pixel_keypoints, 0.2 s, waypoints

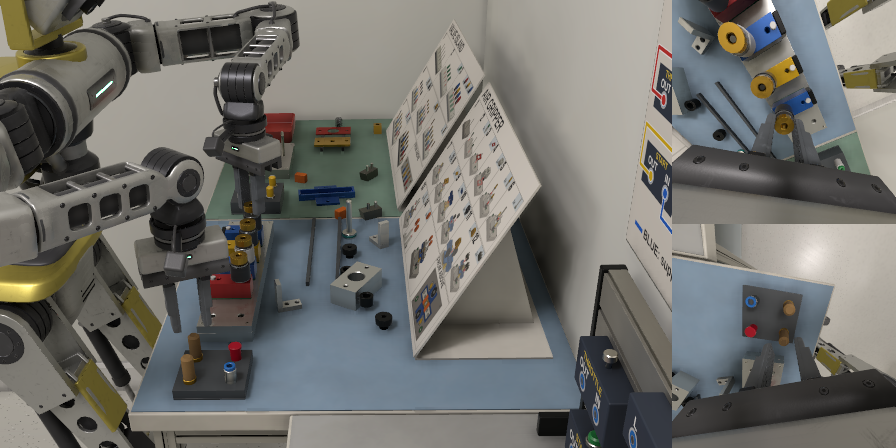R -194 126 1055, 3 89 46, -93 19 -30, 29. L -141 -34 1317, 2 89 46, -74 -30 61, 24. Base. Camera 676, -3 -89 -46

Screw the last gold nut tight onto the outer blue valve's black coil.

R347544512375653511340665512 L411370501413464500418476501 B501500500
